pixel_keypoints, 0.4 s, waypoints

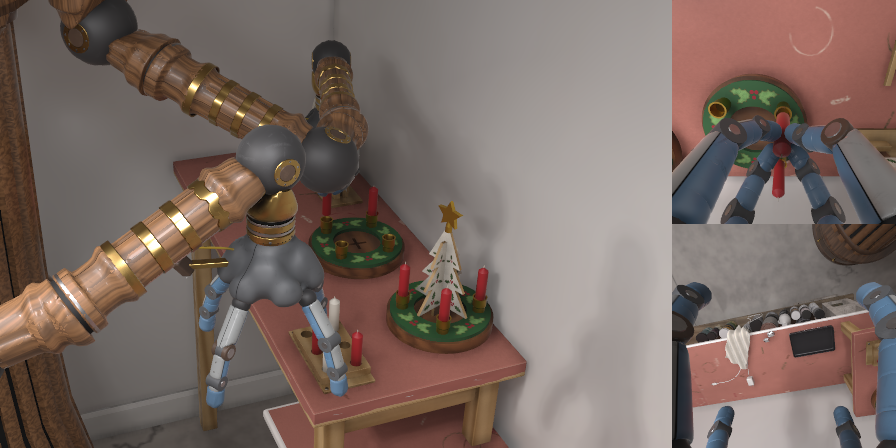R -86 167 1291, -4 86 51, 57 -40 72, 195, tips 0 -110 179, 109 0 179, 0 109 179, -109 0 179. L -19 -84 2100, -3 86 51, -92 -23 32, 14, tips 0 15 178, 18 0 179, 0 -19 178, -16 0 179. Base. Camera 1147, 3 -86 -51

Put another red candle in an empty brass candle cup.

R434574500381751500481630500 L492369502486442501494445503t500489494i481498489m501517490r517501490 B500500500
